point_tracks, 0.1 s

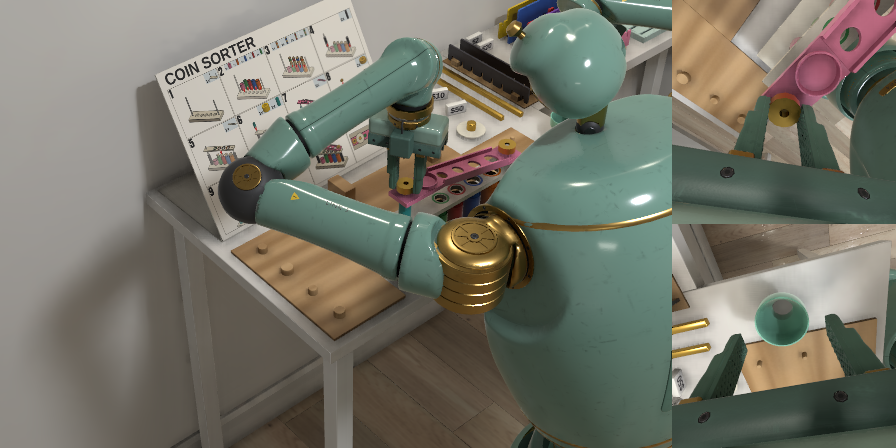R 428 -223 2059, 1 76 65, 65 49 -59, 75. L 107 -65 1719, 0 77 64, 94 22 -26, 27. Base. Camera 1241, 0 -76 -64
0: (576.6, 44.9, 1.982)
1: (548.4, 90.6, 2.087)
2: (588.0, 112.6, 2.031)
10: (408.1, 116.1, 1.642)
11: (419.7, 184.1, 1.712)
12: (390.3, 177.7, 1.725)
base: (0.000, 0.000, 0.000)

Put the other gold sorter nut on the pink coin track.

0: (576.8, 44.9, 1.982)
1: (548.5, 90.6, 2.087)
2: (588.1, 112.6, 2.031)
10: (408.1, 116.1, 1.642)
11: (425.0, 185.0, 1.711)
12: (386.2, 176.9, 1.727)
